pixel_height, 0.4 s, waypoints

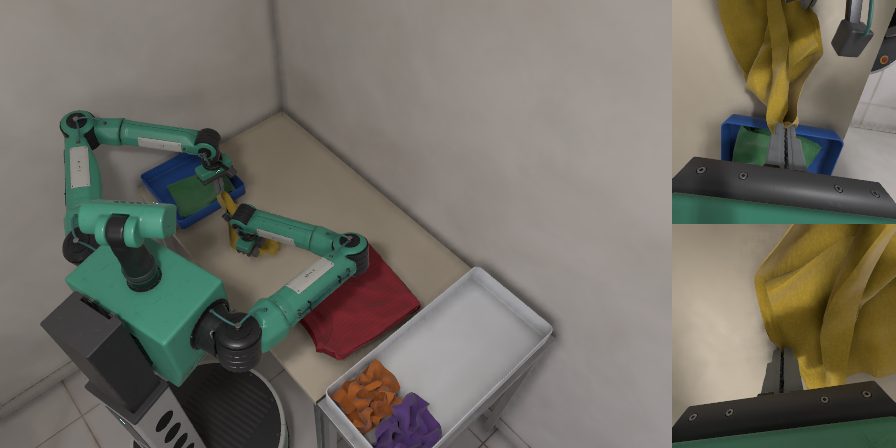R -274 1530 1070, 3 100 8, 42 -9 91, 2. L -390 1381 1222, 0 100 0, -77 0 -64, 2. Base. Camera 1543, 0 79 61, 100 0 0

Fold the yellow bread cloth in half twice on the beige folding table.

R255252008499501500503 L219188162500500500498 B500500500
